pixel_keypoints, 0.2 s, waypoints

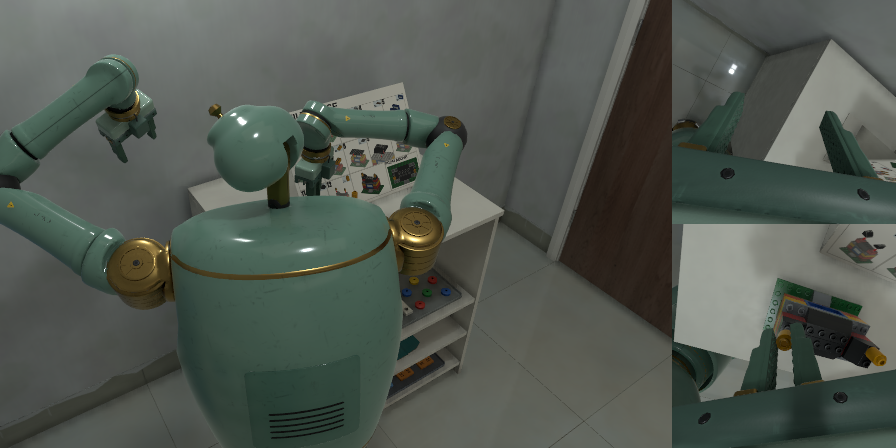R -54 -65 1327, -6 74 67, 41 -59 69, 14. L -432 -172 1204, -11 45 89, 60 -68 42, 73. Base. Camera 926, 2 -79 -61

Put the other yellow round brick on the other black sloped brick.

R478405509474469512479462504 L289328500 B500500500
